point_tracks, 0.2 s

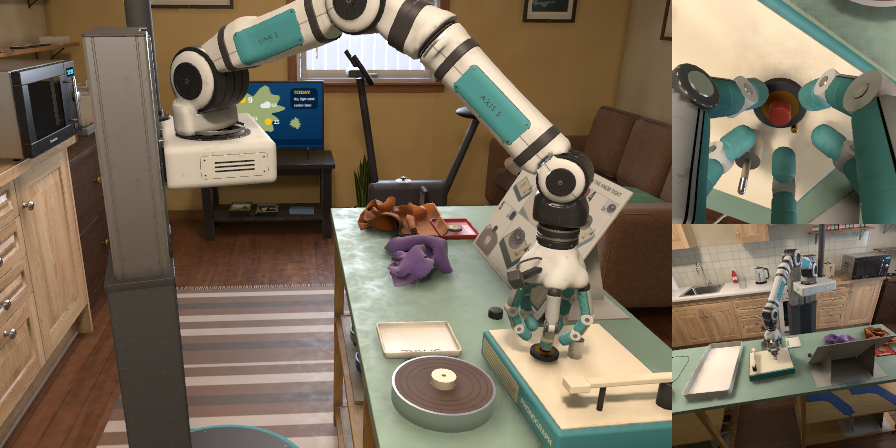R 329 169 941, 0 94 33, 25 -32 92, 43, tips 0 -31 147, 27 -8 146, 17 23 146, -17 23 146, -28 -9 146. Base. Camera 573, 1 -94 -33
0: (553.1, 259.8, 0.902)
1: (545.3, 340.1, 0.913)
2: (542.6, 321.0, 0.970)
3: (0.000, -0.031, 0.147)
4: (0.027, -0.008, 0.146)
5: (0.017, 0.023, 0.146)
6: (-0.017, 0.023, 0.146)
7: (-0.028, -0.009, 0.146)
base: (0.000, 0.000, 0.000)

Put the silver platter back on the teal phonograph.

0: (531.7, 253.8, 0.895)
1: (531.0, 338.6, 0.893)
2: (525.6, 314.5, 0.969)
3: (0.000, -0.042, 0.147)
4: (0.038, -0.012, 0.146)
5: (0.024, 0.032, 0.146)
6: (-0.023, 0.032, 0.147)
7: (-0.038, -0.012, 0.146)
